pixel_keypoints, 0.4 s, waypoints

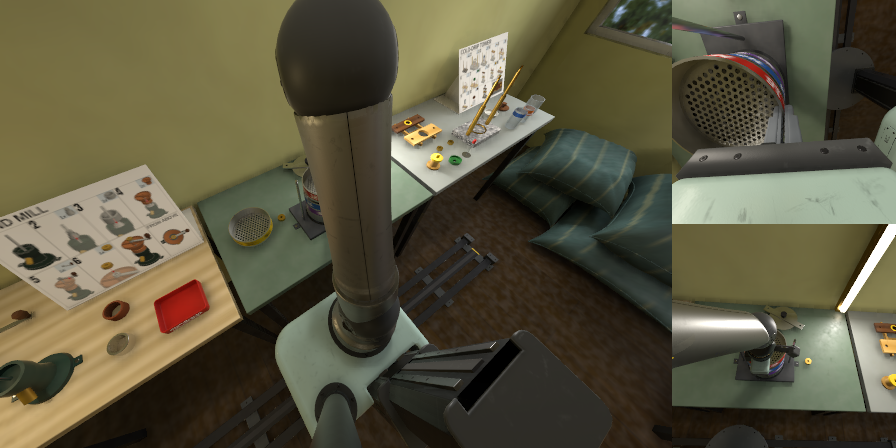R 3 -97 728, 0 54 84, 57 69 -45, 2. Camera 731, 0 -54 -84

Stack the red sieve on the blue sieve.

R500416510499455506501459512
